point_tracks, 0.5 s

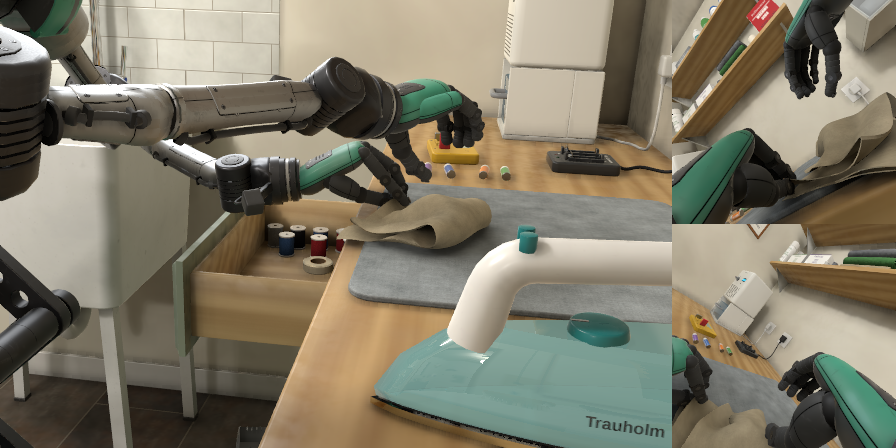R 118 -83 875, 42 61 67, 57 -75 33, 42, tips 15 18 124, 21 75 126, 4 75 126, -12 76 121, -27 77 109. L 85 -33 1002, 84 52 17, -55 80 25, 0, tips 13 -41 125, 21 -51 126, 4 -48 126, -12 -47 122, -28 -49 109. Camera 471, 3 -95 -31
0: (398.5, 77.0, 0.794)
1: (421.6, 171.9, 0.865)
2: (449.2, 134.0, 0.885)
3: (0.015, 0.018, 0.124)
4: (0.021, 0.075, 0.126)
5: (0.004, 0.075, 0.126)
6: (-0.012, 0.076, 0.121)
7: (-0.027, 0.077, 0.109)
10: (322.9, 150.9, 0.982)
11: (393.5, 204.5, 1.005)
12: (401.9, 192.5, 1.000)
13: (0.013, -0.041, 0.125)
14: (0.021, -0.051, 0.126)
15: (0.004, -0.048, 0.126)
16: (-0.012, -0.047, 0.122)
17: (-0.028, -0.049, 0.109)

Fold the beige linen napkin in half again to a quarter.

0: (398.8, 77.1, 0.795)
1: (421.9, 171.9, 0.865)
2: (449.4, 134.0, 0.885)
6: (-0.012, 0.075, 0.121)
10: (325.2, 147.5, 0.980)
11: (390.1, 209.3, 1.007)
12: (409.9, 181.1, 0.996)
13: (0.015, -0.024, 0.124)
14: (0.021, -0.067, 0.125)
15: (0.004, -0.066, 0.125)
16: (-0.013, -0.067, 0.122)
17: (-0.027, -0.065, 0.109)
